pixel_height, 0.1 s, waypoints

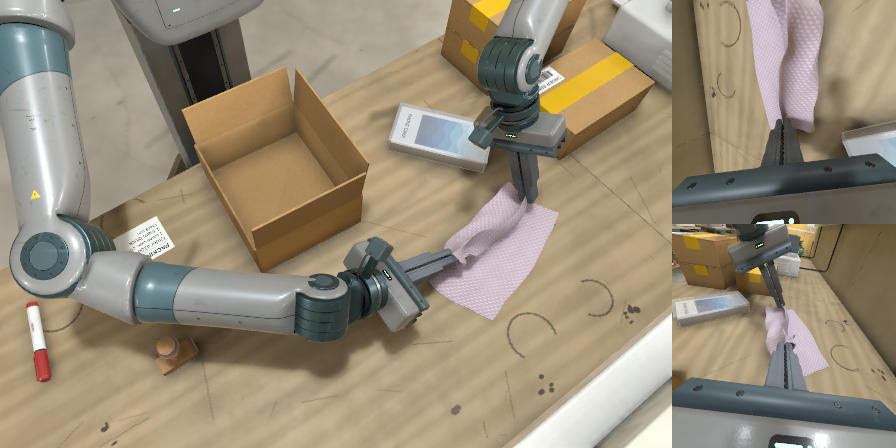R 168 748 348, 75 47 48, 54 0 -84, 2. L 328 761 480, 35 91 -25, -73 42 53, 2. Camera 809, -1 88 48, 100 1 0

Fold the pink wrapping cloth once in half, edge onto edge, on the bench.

R447262061508507506498 L527192048498500498498
